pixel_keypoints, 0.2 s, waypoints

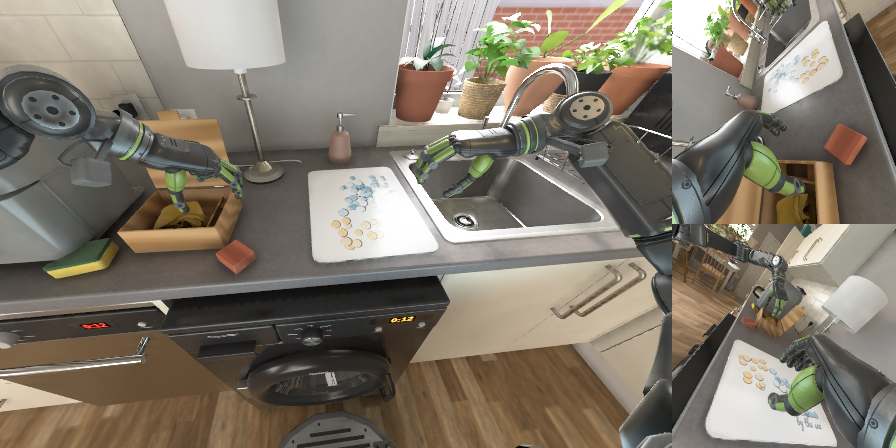R 200 -79 448, -46 62 63, -88 -41 -24, 51, tips 15 14 124, 21 80 125, 4 80 125, -13 80 121, -28 83 109. L -244 -49 439, -11 58 81, -85 37 -38, 82, tips 15 2 125, 23 -95 125, 6 -95 125, -10 -40 67, -21 -39 60. Base. Head -6 42. Camera 386, 0 -74 -67

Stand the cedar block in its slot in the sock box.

R651361500612453502583427498t500500500i500500500m500500500r500500500l500499500 L346395476346479501405456483t500500500i500500500m500500500r500500500l500500500 B500500500
